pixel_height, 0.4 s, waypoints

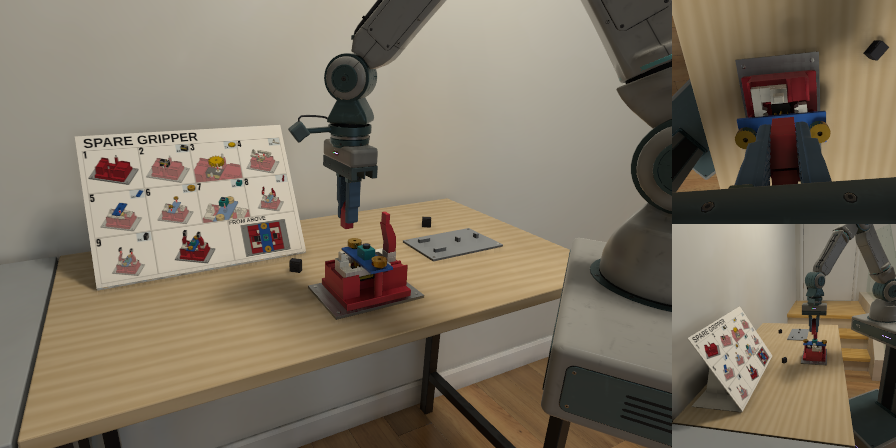R 22 254 745, -1 100 0, -42 -1 91, 19. Base. Camera 415, 0 34 94, 100 -1 0

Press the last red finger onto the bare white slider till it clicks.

R342232128500500500481 B500500500
